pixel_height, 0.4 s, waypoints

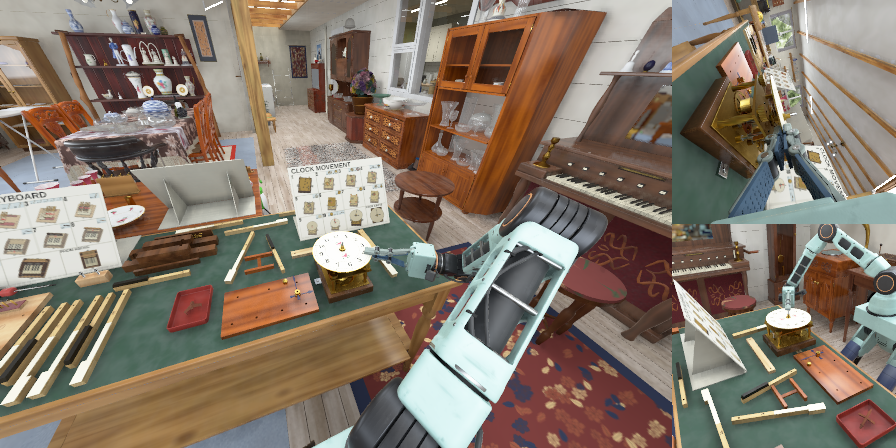R 108 481 519, -98 -2 20, 2 -100 -1, 1. Base. Camera 604, 0 58 81, 100 0 0

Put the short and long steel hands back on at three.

R369252122500500498520 B500500500
